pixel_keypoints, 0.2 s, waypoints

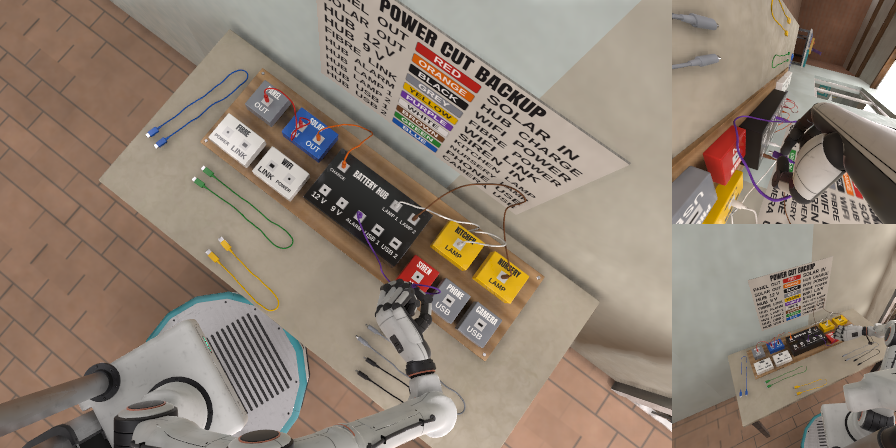R 188 144 1127, 43 -73 52, -87 -49 4, 0, tips 25 53 155, 26 78 157, 10 64 89, -14 61 80, -32 59 72. Base. Camera 1277, 0 -15 -99

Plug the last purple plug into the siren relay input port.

R565637517586579515580573515t501509496i501493497m500500500r499501500l501500500
